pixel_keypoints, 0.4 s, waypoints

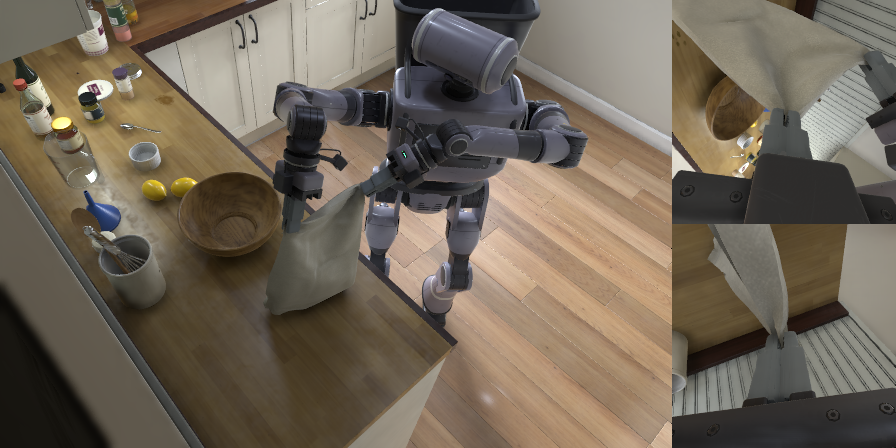R -89 2 1039, -17 90 40, 65 41 -64, 4. L 70 -77 1136, -83 49 26, -42 -26 -87, 3. Camera 1193, 2 -62 -78

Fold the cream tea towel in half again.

R462413497451495495456500499 L579400498528440495533446500
